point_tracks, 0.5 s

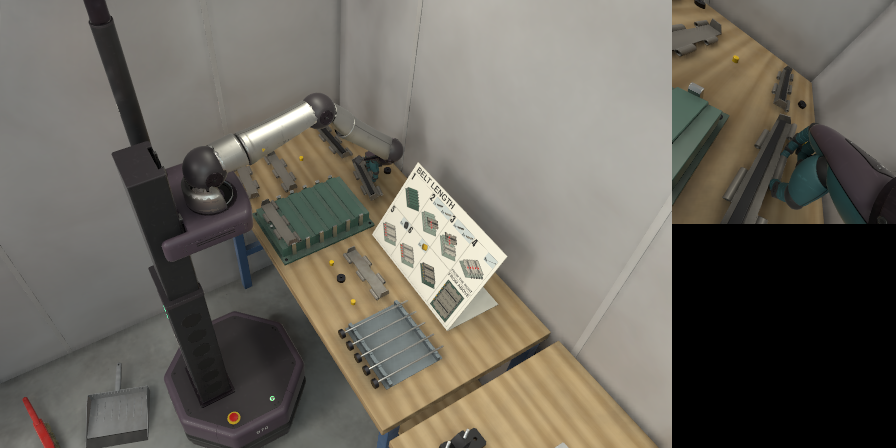R 129 -178 2085, 0 65 76, -31 -72 62, 19, tips 16 23 124, 15 70 125, 6 45 63, -10 42 56, -22 42 51. Base. Camera 1488, 1 -66 -75
0: (372.7, 148.2, 1.994)
1: (372.8, 177.0, 2.073)
2: (369.0, 169.7, 2.097)
3: (0.016, 0.023, 0.124)
4: (0.015, 0.070, 0.125)
5: (0.006, 0.045, 0.063)
6: (-0.010, 0.042, 0.056)
7: (-0.022, 0.042, 0.051)
base: (0.000, 0.000, 0.000)

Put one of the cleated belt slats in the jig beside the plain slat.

0: (367.2, 124.3, 1.899)
1: (366.7, 154.0, 1.983)
2: (364.1, 149.7, 1.997)
3: (0.018, 0.048, 0.116)
4: (0.019, 0.046, 0.117)
6: (-0.010, 0.043, 0.056)
